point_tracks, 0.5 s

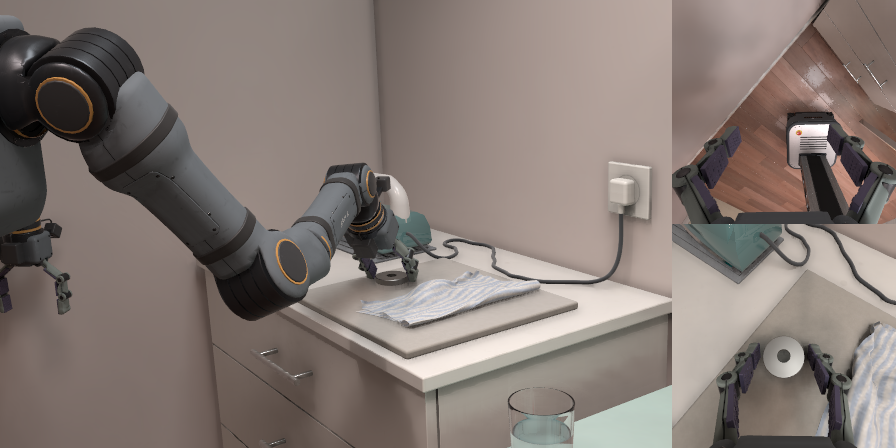R 94 79 1498, 32 60 73, 90 4 -42, 64. L -536 157 1564, 6 97 23, 97 0 -26, 106. Camera 1312, -7 -97 -23
0: (369.6, 227.4, 1.410)
1: (367.4, 267.8, 1.515)
2: (413.1, 270.8, 1.480)
10: (24.3, 246.1, 1.536)
11: (65.4, 312.0, 1.547)
12: (3.5, 310.3, 1.580)

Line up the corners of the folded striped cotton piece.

0: (388.0, 197.5, 1.384)
1: (388.1, 241.6, 1.489)
2: (433.5, 245.4, 1.447)
10: (24.4, 246.1, 1.536)
11: (65.5, 312.0, 1.547)
12: (3.6, 310.3, 1.580)
